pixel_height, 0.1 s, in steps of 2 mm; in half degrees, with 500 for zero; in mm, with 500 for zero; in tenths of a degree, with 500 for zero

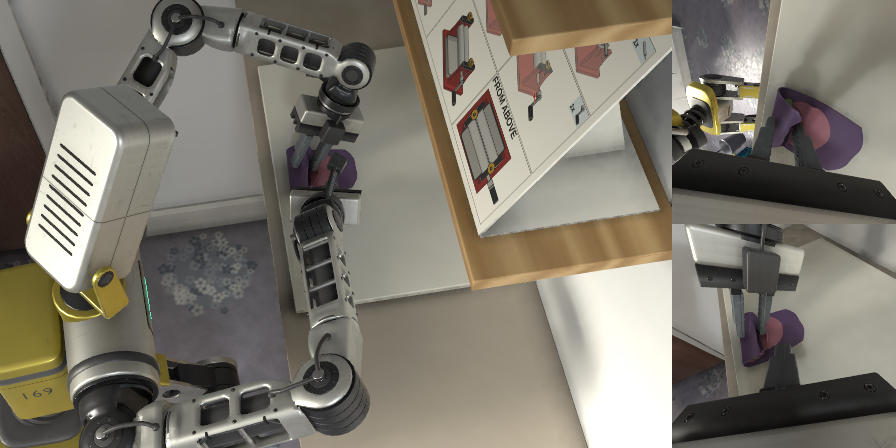R -47 1373 1002, 7 60 79, 100 0 -9, 0. L -92 1390 1075, -43 87 -24, 87 47 15, 25. Base. Camera 2274, -2 83 56, 100 3 0

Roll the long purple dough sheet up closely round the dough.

R330188450500500500501 L306159443503501486506 B500500500
